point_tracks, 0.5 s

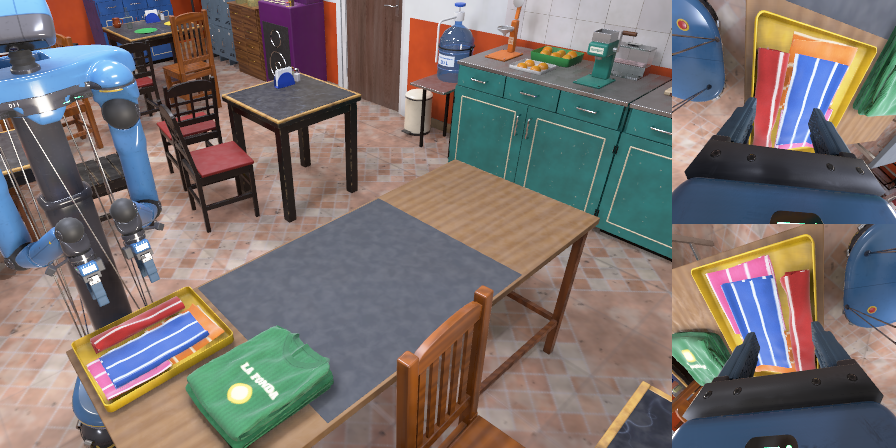R -713 222 1529, 23 91 33, -61 -13 78, 74. L -593 162 1614, 23 91 34, 61 13 -78, 74. Base. Camera 1981, -3 -83 -56
0: (82.9, 261.4, 1.489)
1: (102.7, 300.6, 1.493)
2: (95.1, 293.0, 1.566)
10: (135.1, 240.0, 1.574)
11: (153.8, 277.1, 1.577)
12: (144.3, 270.9, 1.651)
base: (0.000, 0.000, 0.000)

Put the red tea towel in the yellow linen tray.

0: (83.0, 261.9, 1.489)
1: (102.8, 301.0, 1.493)
2: (95.1, 293.4, 1.566)
10: (135.1, 240.2, 1.574)
11: (153.9, 277.3, 1.577)
12: (144.3, 271.1, 1.651)
